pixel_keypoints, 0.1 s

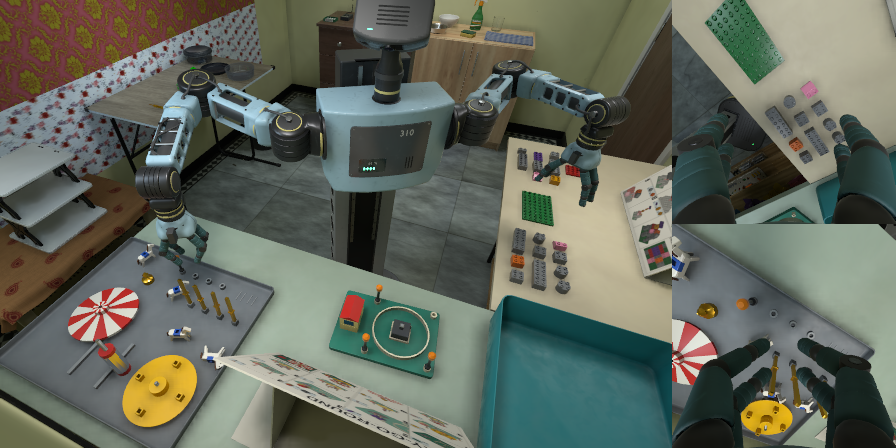R -366 75 878, 0 73 68, 99 -10 11, 28, tips 18 -22 131, 19 22 131, -19 22 131, -19 -22 131. L 636 -103 983, -1 73 68, 54 58 -61, 112, tips 19 66 131, 19 -66 131, -19 -66 131, -19 66 131. Base. Camera 1575, 1 -73 -69

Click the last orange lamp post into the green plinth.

R320484536328538533344535532t500499500i500501500m500500500r500500500 L747387500748462500704426500t500500500r500500500 B500500500
